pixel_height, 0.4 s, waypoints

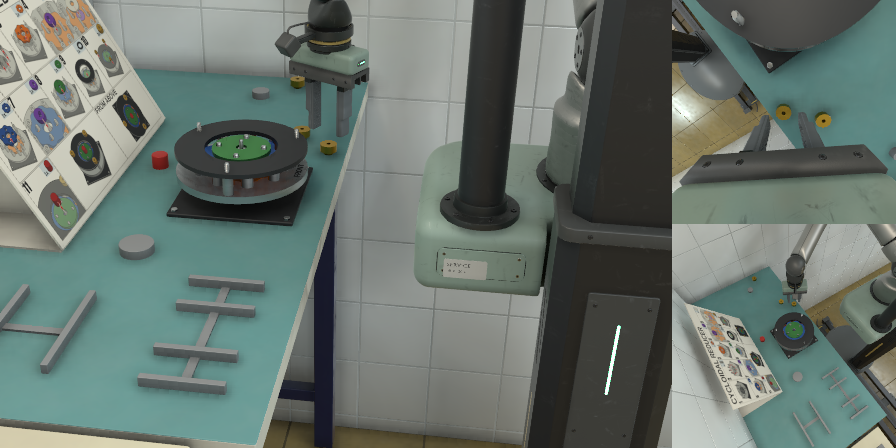R -5 566 1314, 0 100 0, -81 0 58, 40. Camera 614, 0 49 87, 100 -1 0

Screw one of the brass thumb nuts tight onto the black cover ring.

R328140020
